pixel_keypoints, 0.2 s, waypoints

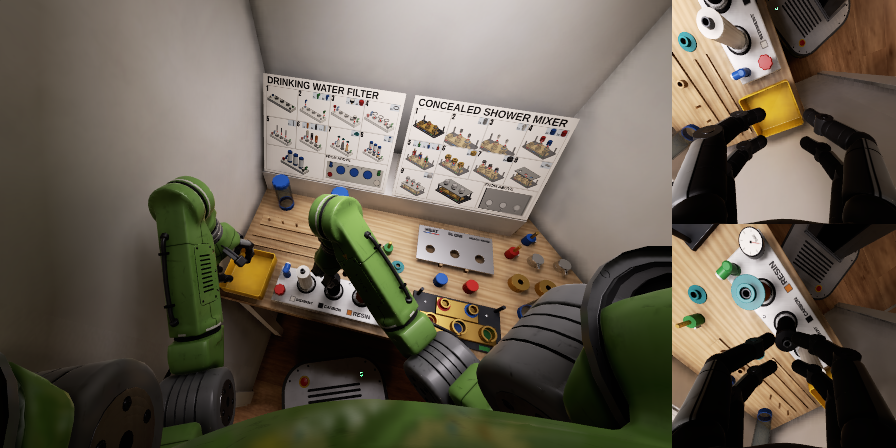R -1 120 695, 0 51 86, -75 56 -34, 18, tips 18 -17 147, 18 17 147, -18 17 147, -18 -16 146. L -249 97 670, 0 51 86, -60 69 -41, 41, tips 19 29 147, 18 -28 146, -18 -28 147, -18 28 146. Base. Camera 841, 0 -51 -86

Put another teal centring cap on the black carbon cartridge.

R515529506520552508504570502t500492500i500508500m500508500r500491500 L378524500386575497407542502t500500500i500500500m500499500r500500501 B500500500
